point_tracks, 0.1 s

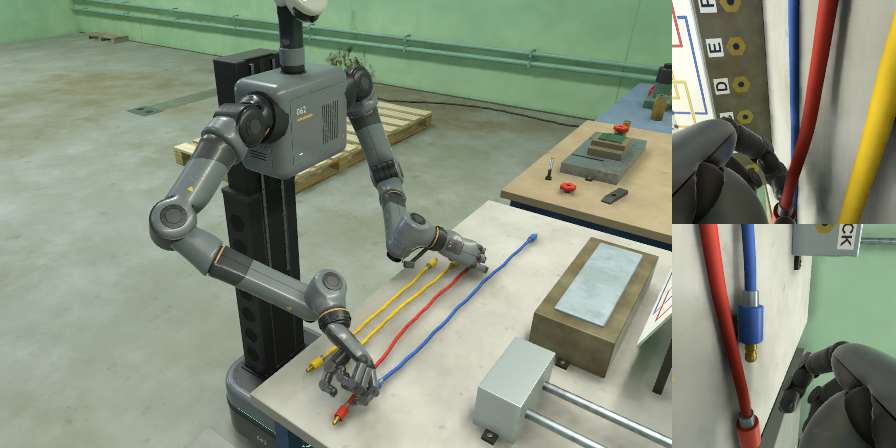R 12 328 978, -34 87 -36, 87 15 -46, 16, tips 17 24 107, 26 69 109, 6 44 75, -13 40 67. L 377 102 1406, 62 24 75, -70 -27 66, 4, tips 17 -30 108, 25 -58 109, 6 -45 63, -14 -43 56. Base. Camera 795, -2 -88 -48
0: (361.8, 338.4, 1.021)
1: (332.8, 396.9, 0.986)
2: (349.9, 402.8, 0.969)
3: (0.017, 0.024, 0.107)
4: (0.026, 0.069, 0.109)
5: (0.006, 0.044, 0.075)
6: (-0.013, 0.040, 0.067)
10: (456.2, 252.6, 1.316)
11: (472.2, 259.8, 1.414)
12: (480.2, 262.7, 1.398)
13: (0.017, -0.030, 0.108)
14: (0.025, -0.058, 0.109)
15: (0.006, -0.045, 0.063)
16: (-0.014, -0.043, 0.056)
base: (0.000, 0.000, 0.000)

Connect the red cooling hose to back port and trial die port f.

0: (362.1, 346.0, 1.029)
1: (333.3, 404.2, 0.994)
2: (350.2, 410.1, 0.977)
6: (-0.013, 0.040, 0.066)
10: (456.2, 252.5, 1.316)
11: (472.9, 260.1, 1.413)
12: (479.4, 262.5, 1.400)
13: (0.020, -0.043, 0.102)
14: (0.024, -0.046, 0.101)
